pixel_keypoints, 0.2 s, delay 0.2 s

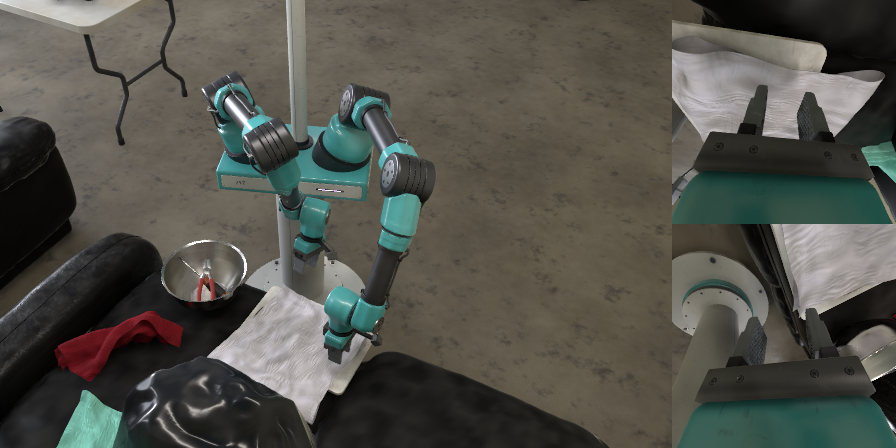R -96 129 1970, -20 86 48, -57 30 -77, 50. L 9 356 1744, -5 77 63, -49 53 -69, 39. Camera 2057, 1 -73 -69

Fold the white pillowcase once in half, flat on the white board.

R475511500 L485684463477741461488715466
